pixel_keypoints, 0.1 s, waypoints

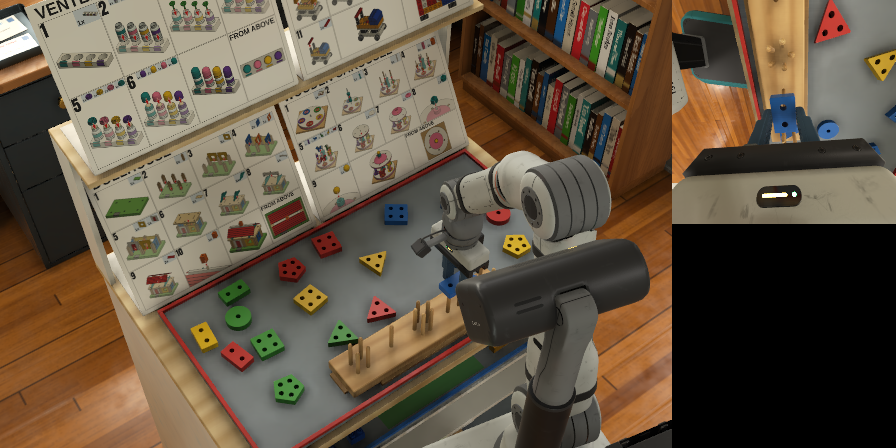R 226 106 1710, 3 67 74, -57 -59 57, 34. Base. Camera 2299, -3 -67 -74

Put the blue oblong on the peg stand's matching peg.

R622520502626595502610572500 B501500500
